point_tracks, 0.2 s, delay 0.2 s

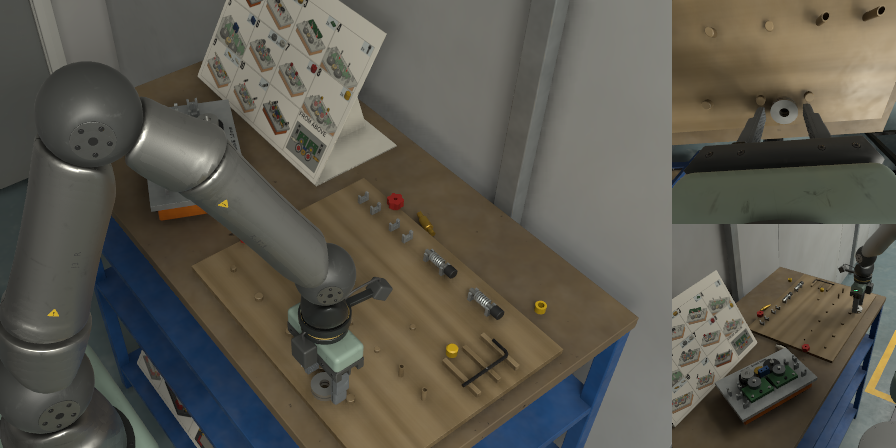R -16 220 1203, -1 71 70, 61 56 -56, 54. Base. Camera 1040, 0 -71 -71
0: (323.9, 325.4, 1.118)
1: (308.7, 361.4, 1.223)
2: (339.9, 396.1, 1.182)
base: (0.000, 0.000, 0.000)

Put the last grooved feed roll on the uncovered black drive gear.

0: (323.9, 329.7, 1.124)
1: (308.8, 365.1, 1.230)
2: (339.8, 399.8, 1.188)
